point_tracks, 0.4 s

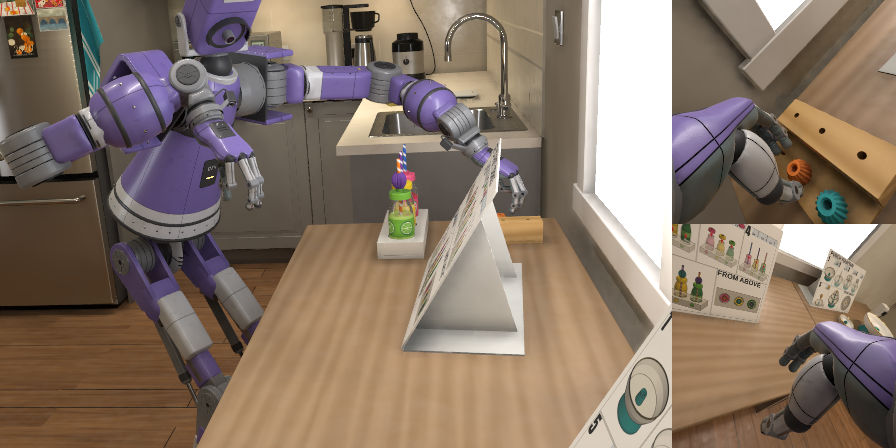R -169 -47 1334, 6 96 29, 65 18 -74, 67, tips 15 6 125, 24 88 126, 7 88 125, -10 40 66. L 381 -41 1763, 8 96 27, -88 -6 46, 42, tips 15 -18 124, 24 -75 125, 6 -75 125, -10 -40 66. Base. Camera 548, -6 -96 -28
0: (231.8, 128.7, 1.299)
1: (225.2, 192.7, 1.366)
2: (252.7, 200.4, 1.302)
3: (0.015, 0.006, 0.125)
4: (0.024, 0.088, 0.126)
5: (0.007, 0.088, 0.125)
6: (-0.010, 0.040, 0.066)
10: (498.3, 154.7, 1.730)
11: (486.3, 204.9, 1.777)
12: (512.7, 206.2, 1.749)
13: (0.015, -0.018, 0.124)
14: (0.024, -0.075, 0.125)
15: (0.006, -0.075, 0.125)
16: (-0.010, -0.040, 0.066)
base: (0.000, 0.000, 0.000)

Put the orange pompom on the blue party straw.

0: (231.7, 128.7, 1.299)
1: (225.0, 192.7, 1.366)
2: (252.7, 200.5, 1.302)
10: (498.6, 159.9, 1.733)
11: (486.5, 209.9, 1.781)
12: (513.0, 211.3, 1.752)
16: (-0.010, -0.040, 0.065)
